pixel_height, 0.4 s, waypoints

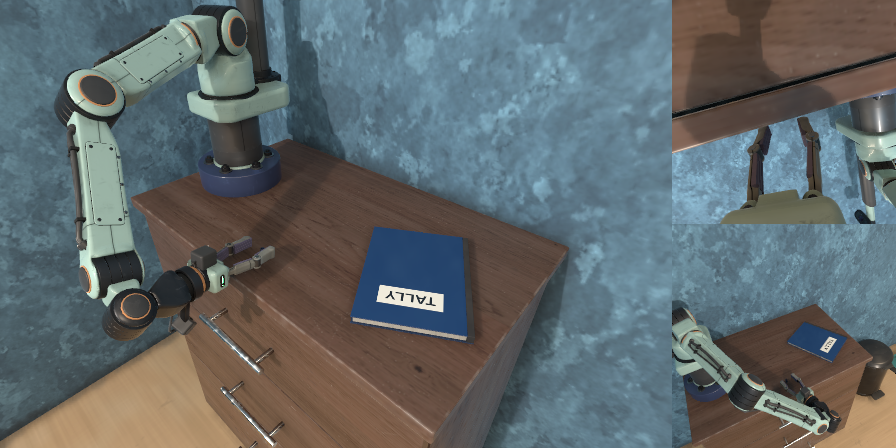R -128 370 479, 54 18 82, -84 0 55, 36. Camera 397, 0 56 83, 100 1 0

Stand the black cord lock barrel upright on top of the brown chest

R235233073500500500500
